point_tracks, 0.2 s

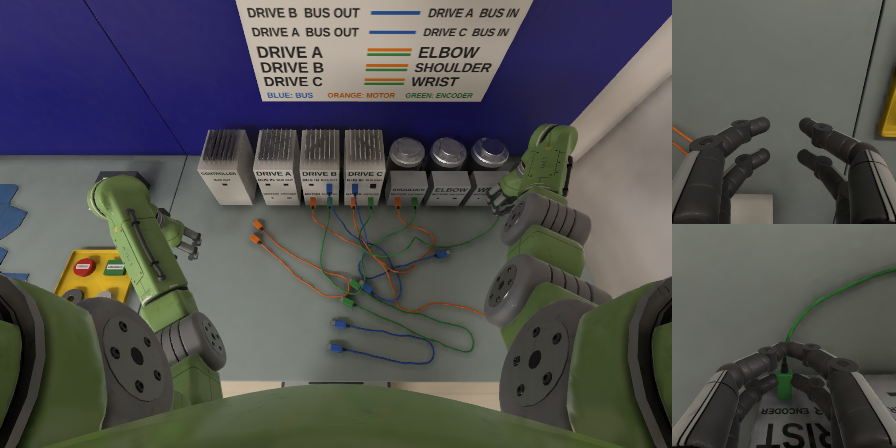R 492 -49 877, 0 54 84, -100 1 0, 0, tips 18 -2 147, 18 8 147, -18 13 146, -18 -13 146. L -395 68 759, 0 45 89, -100 -1 0, 28, tips 19 22 147, 18 -22 147, -18 -22 147, -18 23 147. Base. Head 0 62. Camera 1646, 0 -47 -88
0: (520.6, 180.3, 0.776)
1: (502.6, 206.7, 0.877)
2: (495.9, 206.8, 0.877)
3: (0.018, -0.002, 0.147)
4: (0.018, 0.008, 0.147)
5: (-0.018, 0.013, 0.146)
6: (-0.018, -0.013, 0.146)
10: (157.5, 229.0, 0.652)
11: (173.1, 249.1, 0.759)
12: (191.8, 249.2, 0.759)
13: (0.019, 0.022, 0.147)
14: (0.018, -0.022, 0.147)
15: (-0.018, -0.022, 0.147)
16: (-0.018, 0.023, 0.147)
base: (0.000, 0.000, 0.000)
head: (0.002, 1.080)

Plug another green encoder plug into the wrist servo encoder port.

0: (520.6, 180.4, 0.776)
1: (505.1, 206.7, 0.877)
2: (493.3, 206.8, 0.877)
3: (0.018, -0.020, 0.147)
4: (0.018, 0.020, 0.146)
5: (-0.018, 0.020, 0.146)
6: (-0.018, -0.020, 0.146)
10: (157.5, 229.0, 0.652)
11: (173.1, 249.1, 0.759)
12: (191.9, 249.2, 0.759)
14: (0.018, -0.021, 0.147)
15: (-0.018, -0.023, 0.147)
base: (0.000, 0.000, 0.001)
